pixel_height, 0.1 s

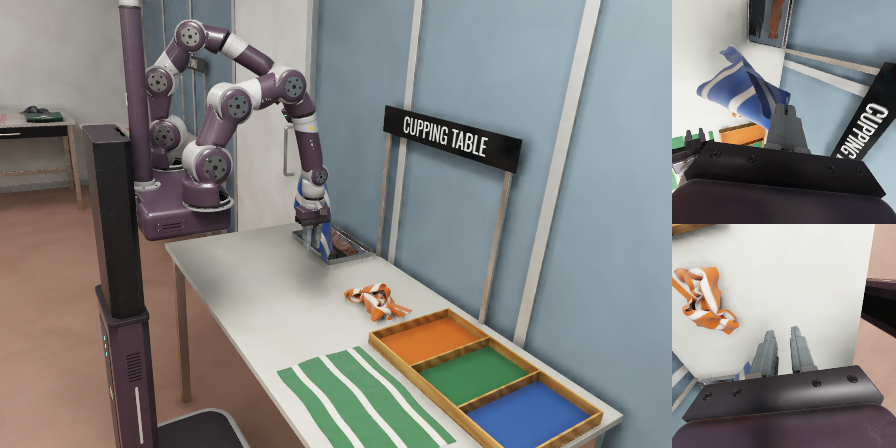R -40 626 1439, 0 100 0, -85 0 -53, 21. L -59 332 1695, 49 82 30, 70 -57 43, 3. Base. Camera 885, 2 36 93, 100 -6 0

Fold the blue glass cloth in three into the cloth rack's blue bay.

R311243260 L312132553500500500501 B500500500
